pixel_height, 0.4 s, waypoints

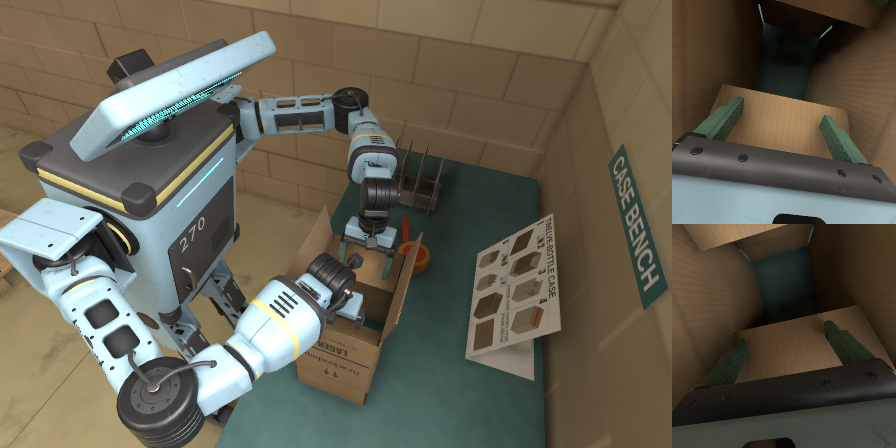R 27 758 452, 8 97 23, 93 0 -36, 100. L 95 756 587, -9 97 -21, -93 -1 36, 100. Base. Camera 1070, 3 72 70, 100 -4 0

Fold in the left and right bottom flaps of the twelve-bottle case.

R333327294485500506500 L364264296516500495500 B500500500
